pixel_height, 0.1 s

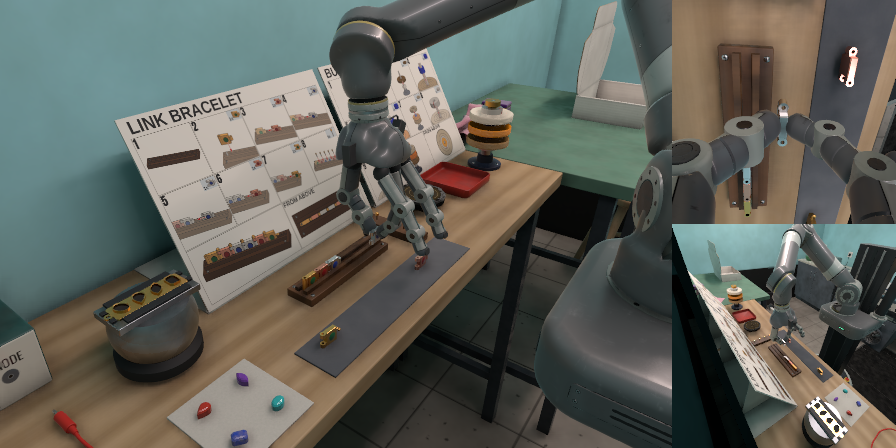R 65 397 727, 9 99 -7, 80 -11 -60, 3, tips 0 -15 176, 30 99 175, 0 11 178, -30 99 175. Camera 473, 0 48 88, 100 0 0

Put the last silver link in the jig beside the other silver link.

R353227073500501501497t500507497i500500500m500486494r500500500
